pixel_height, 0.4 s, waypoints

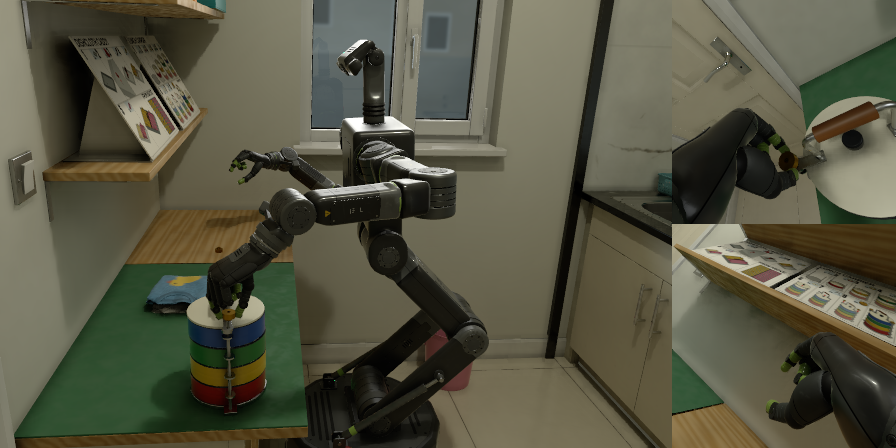R -327 461 1929, -61 57 -54, -43 -82 -38, 26, tips 15 18 124, 15 75 125, 7 43 74, -10 40 66, -22 39 59. L -183 485 952, -6 100 0, 93 6 37, 10, tips 15 -29 124, 15 -62 125, 7 -45 63, -10 -43 56, -22 -42 51. Base. Camera 700, 1 31 95, 100 -3 0

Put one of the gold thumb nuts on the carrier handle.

R236174240500500500501t500500500i500500500m500500499r500500500l500500499 L227312214500500500490t501490497i501510497m500500500r500500500l500500500 B500500500
